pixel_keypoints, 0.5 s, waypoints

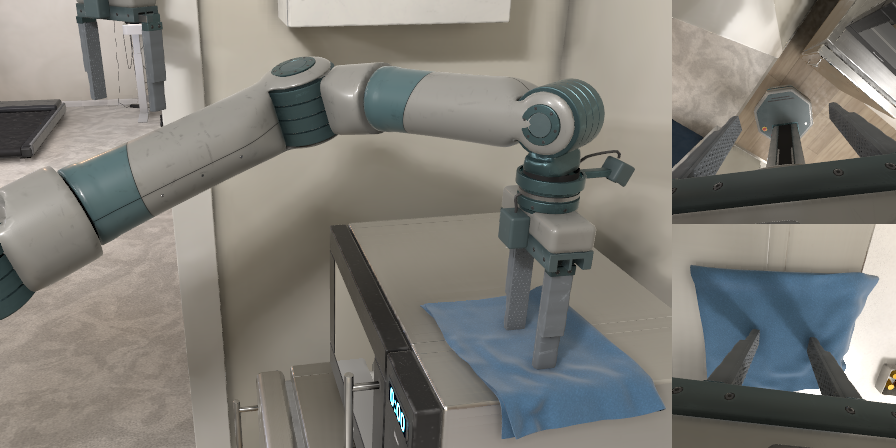R 223 131 783, 0 92 39, 16 39 -91, 70. L -327 -199 1060, 0 92 39, 83 22 -52, 128. Camera 442, 0 -92 -39

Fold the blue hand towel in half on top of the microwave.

R700527512672635511705697512 L283191501324319501261301501
